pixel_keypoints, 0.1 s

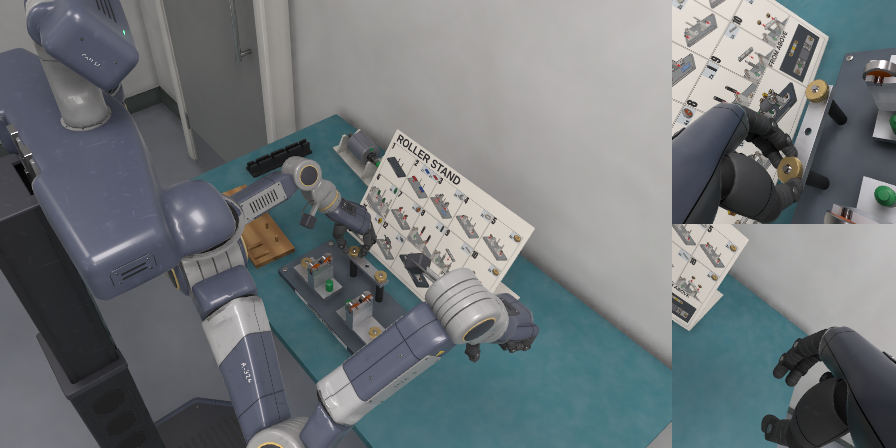R 226 181 890, 0 70 72, 79 -43 43, 37, tips 15 21 124, 24 73 125, 6 73 125, -10 41 66, -22 39 60. L 39 58 1370, 0 69 72, -99 -8 8, 18, tips 16 -33 123, 24 -66 126, 6 -65 125, -10 -43 56, -22 -41 51. Base. Camera 1130, 0 -70 -71

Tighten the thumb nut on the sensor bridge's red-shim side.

R664605499634694498662663501t500500500i500500500m501499500r500500500l500500500 L518481499510536498523537500t500501500i500499500r500500500l500500500 B500500500
